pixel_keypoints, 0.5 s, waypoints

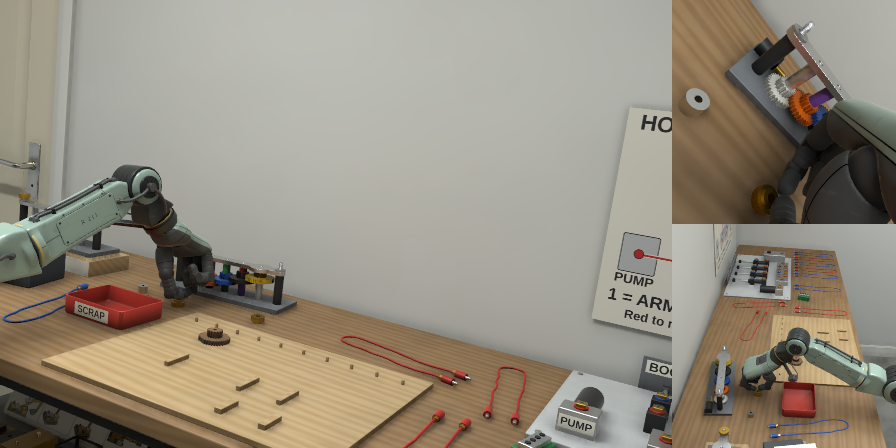R -294 148 1477, 11 99 6, 44 -10 89, 0, tips 22 42 128, 25 64 131, 8 53 89, -13 49 79. Base. Camera 439, 12 -98 -17

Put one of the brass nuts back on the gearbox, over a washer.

R359526488345614501351611501t500506500i500499500m501500501r500500500 B500500500
